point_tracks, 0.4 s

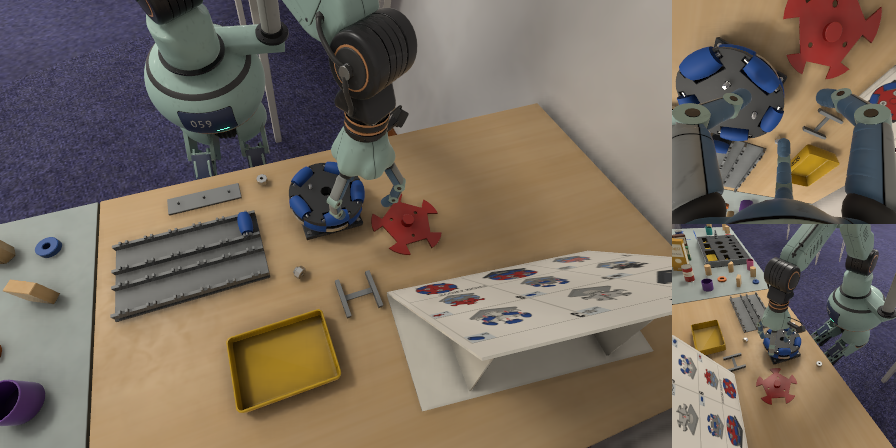R 40 -50 565, 0 54 84, 31 80 -52, 80, tips 0 -48 146, 41 24 146, -41 24 147. Base. Camera 572, 3 -50 -86
0: (362.9, 143.3, 0.464)
1: (348.4, 174.2, 0.591)
2: (368.2, 216.8, 0.539)
3: (0.000, -0.048, 0.146)
4: (0.041, 0.024, 0.146)
5: (-0.041, 0.024, 0.147)
base: (0.000, 0.000, 0.000)

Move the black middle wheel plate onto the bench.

0: (334.7, 148.6, 0.471)
1: (325.8, 178.7, 0.597)
2: (343.4, 221.2, 0.545)
5: (-0.042, 0.024, 0.147)
